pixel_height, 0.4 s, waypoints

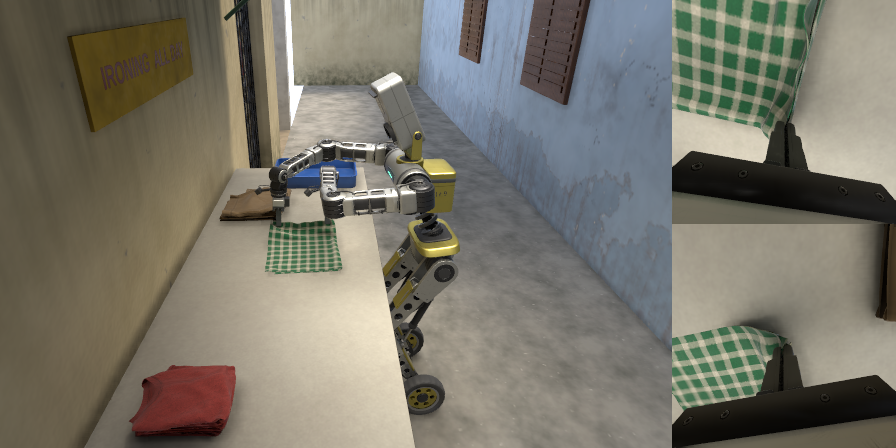R -244 855 1709, -5 100 -5, -9 5 100, 2. L -42 855 1724, -3 100 -6, -9 5 99, 2. Base. Camera 923, 0 45 89, 100 1 0

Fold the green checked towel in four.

R278221069500500500498 L326219069500500500498 B500500500
